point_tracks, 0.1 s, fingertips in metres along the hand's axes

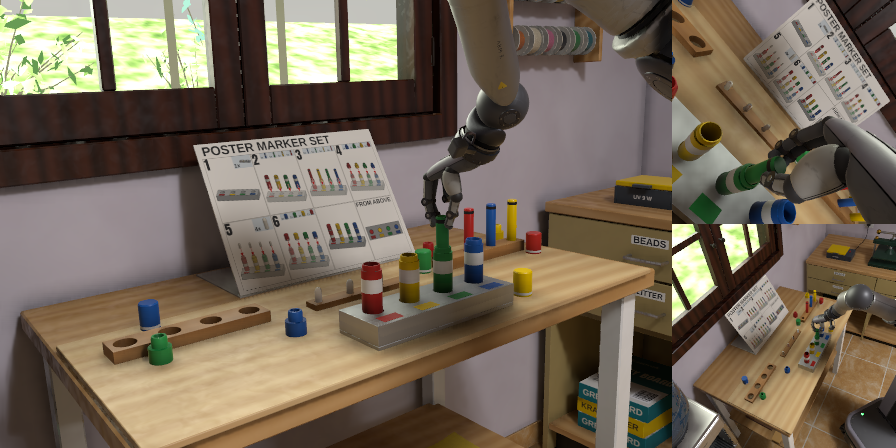R 163 -6 992, 2 98 22, -59 -17 79, 11, tips 13 26 105, 20 50 106, 5 50 105, -8 36 46. Base. Camera 365, -4 -98 -21
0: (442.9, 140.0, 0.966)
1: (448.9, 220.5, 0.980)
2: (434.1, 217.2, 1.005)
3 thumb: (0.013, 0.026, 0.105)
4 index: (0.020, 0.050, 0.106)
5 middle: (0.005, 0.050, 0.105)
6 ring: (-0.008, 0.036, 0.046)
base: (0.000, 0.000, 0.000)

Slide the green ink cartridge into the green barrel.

0: (443.2, 144.6, 0.967)
1: (446.6, 224.3, 0.985)
2: (437.0, 222.1, 1.001)
3 thumb: (0.016, 0.042, 0.099)
4 index: (0.018, 0.040, 0.102)
5 middle: (0.005, 0.043, 0.102)
6 ring: (-0.008, 0.035, 0.047)
